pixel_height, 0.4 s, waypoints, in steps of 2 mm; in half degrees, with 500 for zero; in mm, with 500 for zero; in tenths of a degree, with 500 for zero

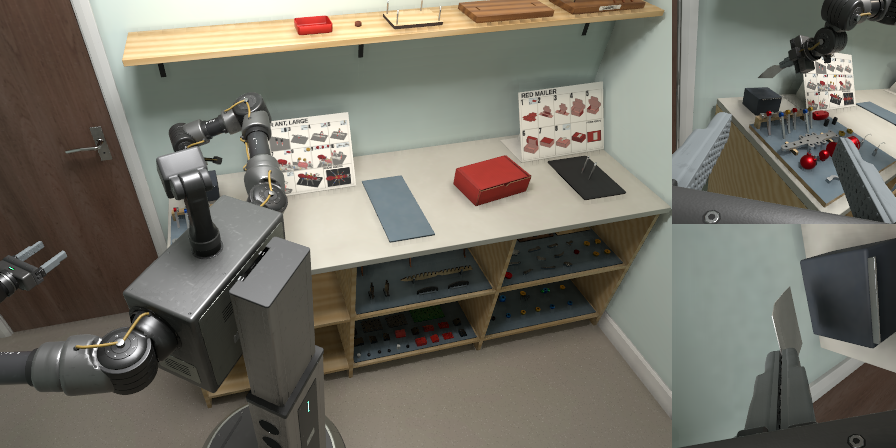R -520 1020 1507, -21 59 78, 15 81 -57, 0. L -790 948 961, 43 5 90, 90 -1 -43, 80. Base. Camera 2037, 0 66 75, 100 0 0

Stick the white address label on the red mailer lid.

R162179514504453503501 L049250544 B500500500
